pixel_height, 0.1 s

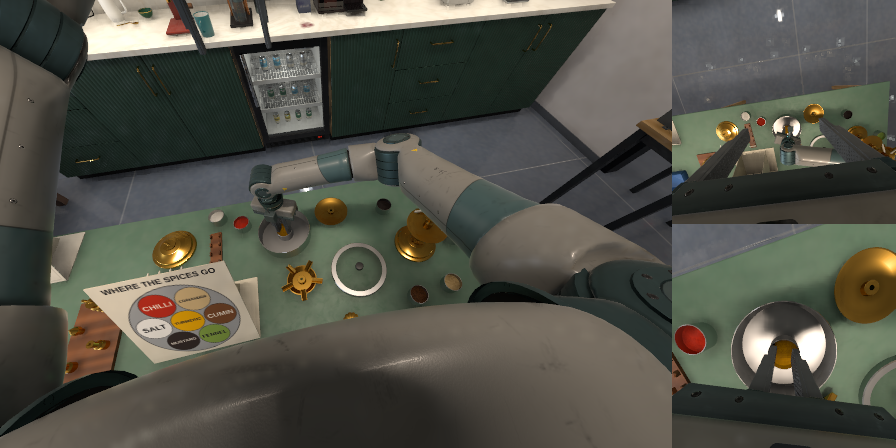R -187 712 387, 0 100 0, 98 0 -22, 27. L -218 224 578, 0 100 0, 98 0 21, 128. Base. Head -12 60. Camera 763, 0 87 50, 100 0 0

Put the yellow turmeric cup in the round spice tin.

R283229048500500500506 L234042539500500500500 B500500500
